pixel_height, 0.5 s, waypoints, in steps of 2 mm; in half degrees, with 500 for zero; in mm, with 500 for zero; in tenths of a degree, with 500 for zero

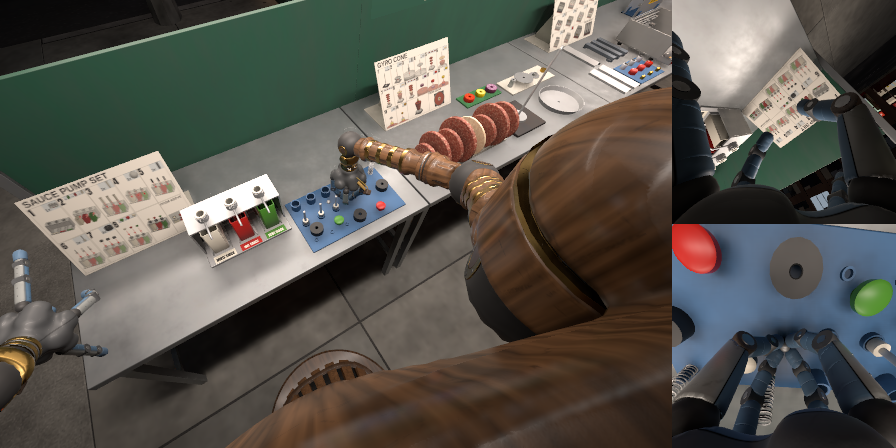R 47 947 701, 0 100 0, -99 0 16, 11, tips 0 -14 179, 17 0 179, 0 16 179, -14 0 178. L -641 691 193, -38 66 65, -86 0 -50, 57, tips 0 39 179, 146 0 158, 0 -38 179, -145 0 158. Base. Camera 1773, 0 86 52, 100 0 0

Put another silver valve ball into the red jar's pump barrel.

R345186447500500500489t500504498i493500497m500493497r504500498 L067303541500500500501t500500500i500500500m500500500r499500500 B500500500
